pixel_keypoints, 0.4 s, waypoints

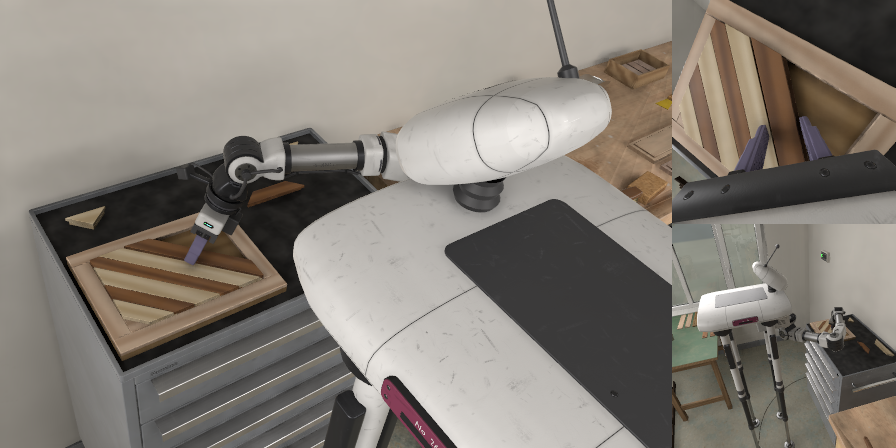R -264 48 1304, -47 71 53, 14 -53 84, 44. Base. Camera 978, 12 -74 -67

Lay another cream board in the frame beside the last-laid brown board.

R385461496355546494367515498
